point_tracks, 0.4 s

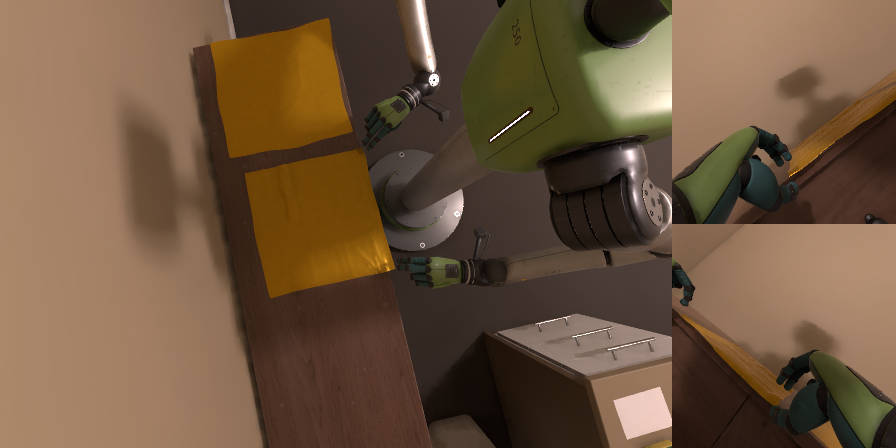R 100 -227 889, -57 59 57, -45 35 -82, 29, tips 15 25 124, 24 70 125, 6 69 125, -10 40 66, -22 39 59. L 189 109 854, -77 5 64, 64 10 76, 30, tips 15 -25 124, 24 -69 126, 6 -69 125, -10 -40 66, -22 -39 59. Camera 885, -1 -10 -100
0: (399.9, 108.2, 0.821)
1: (373.5, 141.0, 0.909)
2: (367.2, 143.4, 0.869)
3: (0.015, 0.025, 0.124)
4: (0.024, 0.070, 0.125)
5: (0.006, 0.069, 0.125)
6: (-0.010, 0.040, 0.066)
7: (-0.022, 0.039, 0.059)
10: (449.2, 264.8, 0.778)
11: (409.1, 263.4, 0.873)
12: (400.5, 263.4, 0.835)
13: (0.015, -0.025, 0.124)
14: (0.024, -0.069, 0.126)
15: (0.006, -0.069, 0.125)
16: (-0.010, -0.040, 0.066)
17: (-0.022, -0.039, 0.059)

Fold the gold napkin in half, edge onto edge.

0: (394.0, 114.2, 0.838)
1: (368.7, 145.8, 0.926)
2: (362.3, 148.4, 0.886)
7: (-0.021, 0.039, 0.059)
10: (441.5, 265.4, 0.792)
11: (402.9, 264.0, 0.887)
12: (394.1, 264.0, 0.849)
13: (0.015, -0.024, 0.124)
16: (-0.010, -0.041, 0.066)
17: (-0.021, -0.039, 0.058)
